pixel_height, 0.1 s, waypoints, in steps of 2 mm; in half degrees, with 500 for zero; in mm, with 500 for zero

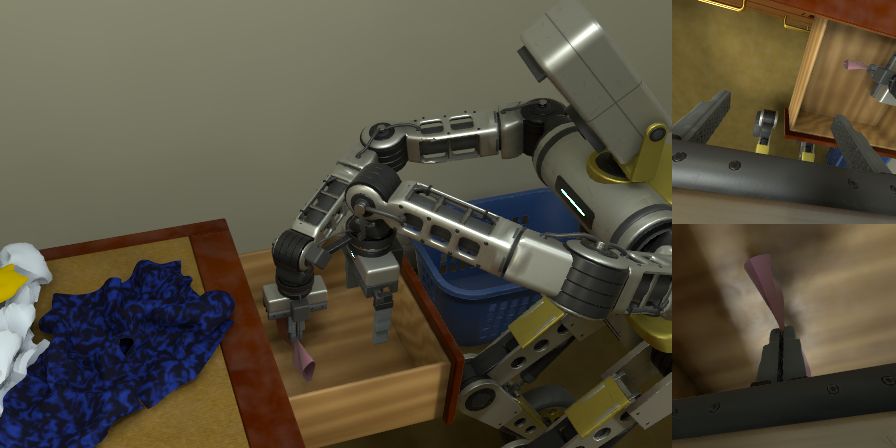R -47 1165 1125, 0 100 0, 95 0 30, 2. L 66 862 890, 0 100 0, -31 0 95, 110. Camera 1802, 2 62 78, 100 -3 0

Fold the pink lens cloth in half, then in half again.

R295334318500499501499 L365306470
